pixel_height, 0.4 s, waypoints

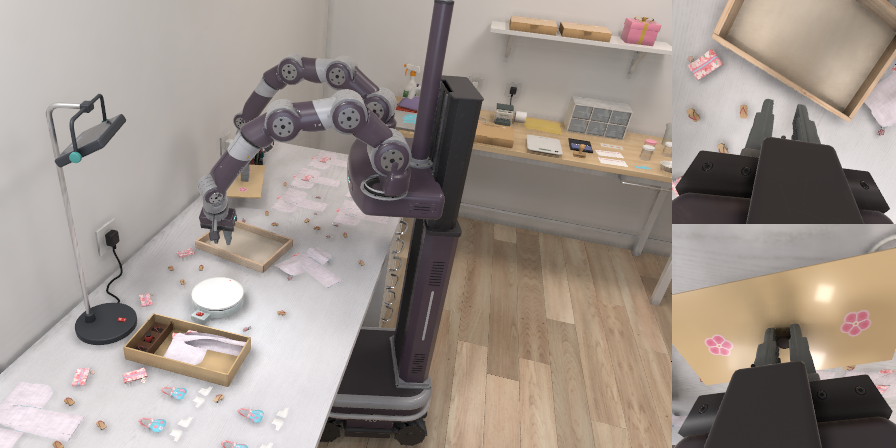R -275 900 1839, 0 100 0, -5 0 100, 17. L -274 882 1372, 4 93 37, 100 0 -10, 26. Base. Camera 986, 4 51 86, 100 -7 0

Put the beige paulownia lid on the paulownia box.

R246186092500446499491 L222238105
